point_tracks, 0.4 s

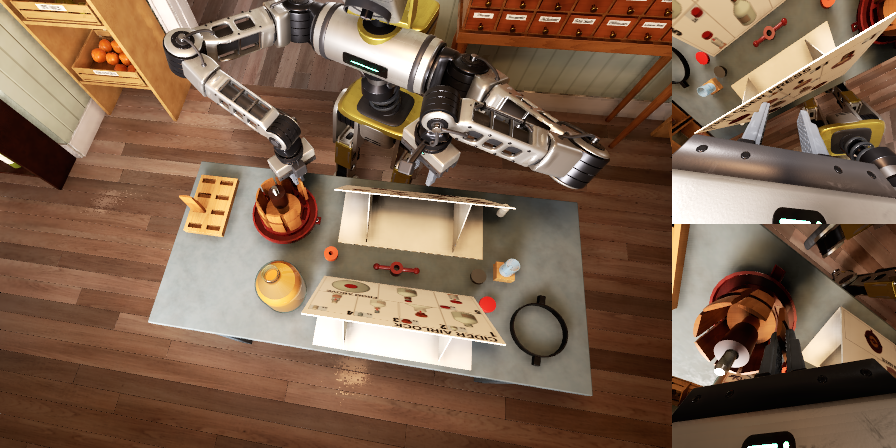R -105 -126 1053, 6 38 92, 81 -56 18, 8. L 190 -113 836, 7 38 92, -61 -71 34, 40. Base. Camera 1922, -7 -38 -92
0: (289.5, 153.2, 0.943)
1: (292.8, 179.9, 1.051)
2: (301.2, 174.5, 1.056)
10: (430.7, 139.2, 0.725)
11: (412.6, 162.2, 0.846)
12: (431.4, 180.5, 0.825)
base: (0.000, 0.000, 0.000)

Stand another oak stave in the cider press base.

0: (285.9, 157.1, 0.946)
1: (290.8, 182.5, 1.055)
2: (296.8, 178.6, 1.058)
10: (430.6, 139.1, 0.725)
11: (412.5, 162.2, 0.846)
12: (431.4, 180.5, 0.825)
